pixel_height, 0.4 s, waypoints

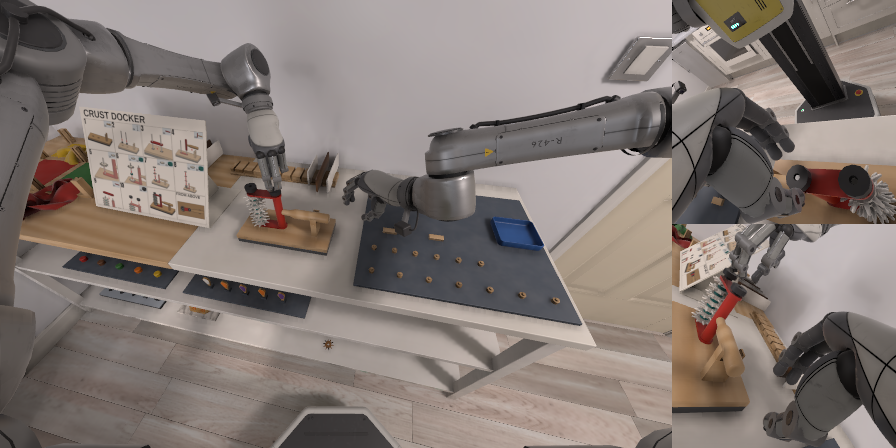R 53 397 440, -28 91 31, -62 -42 66, 40, tips 14 23 134, 26 79 135, 7 79 136, -11 43 71. L -159 342 484, 0 100 0, -40 0 92, 39, tips 14 -23 134, 26 -78 135, 7 -79 135, -11 -43 71. Base. Head 0 46. Camera 531, 0 72 70, 100 0 0

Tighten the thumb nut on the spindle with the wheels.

R357207134500500500501t500499500r500500500 L264178188500449500501t500501500i500500500m500500500r500500500 B500500500 E500500
